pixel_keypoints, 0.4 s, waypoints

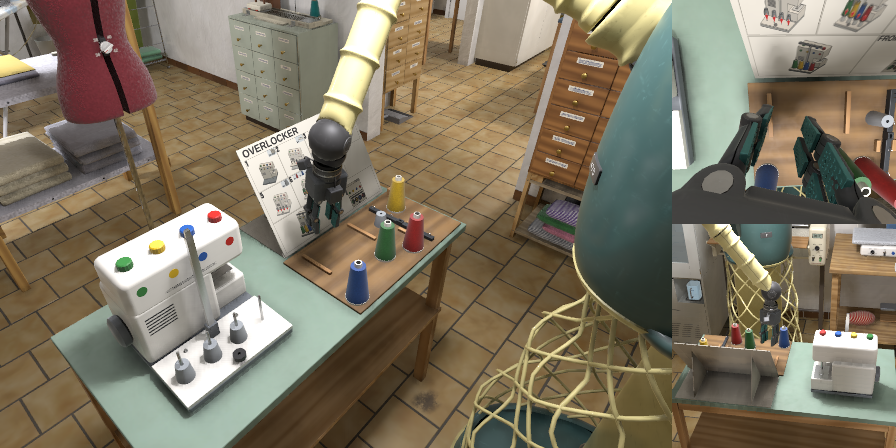R -32 -12 1084, -8 70 71, 87 -30 40, 40. Camera 794, 0 -79 -61

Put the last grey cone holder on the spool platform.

R528405588513462586534454579
